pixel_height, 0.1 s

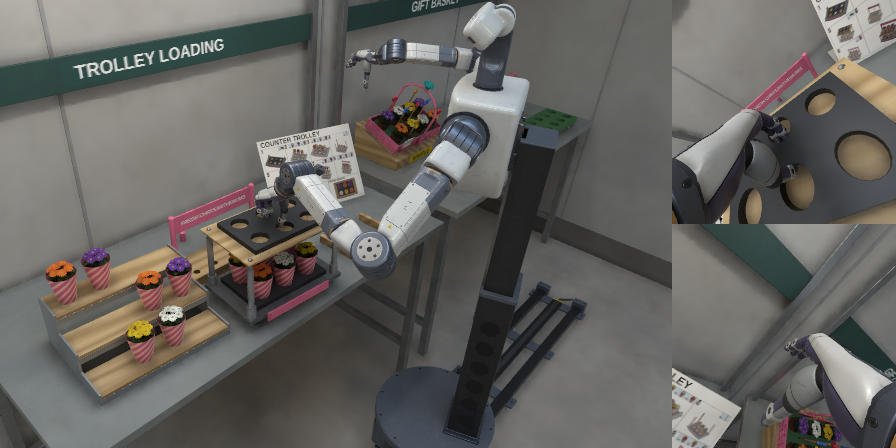R 118 647 2097, -26 91 33, -56 -42 71, 96, tips 15 -12 123, 21 106 124, 4 106 125, -13 107 122, -28 104 102. L -130 867 1390, -1 100 0, 72 1 -70, 35, tips 14 -21 124, 24 -71 125, 7 -72 125, -10 -40 59, -21 -38 54. Base. Camera 1132, 3 53 85, 100 -6 0

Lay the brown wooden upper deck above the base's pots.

R356074485 L274219260500500500486t504472492i498515496m499514495r500500499l501500500 B500500500
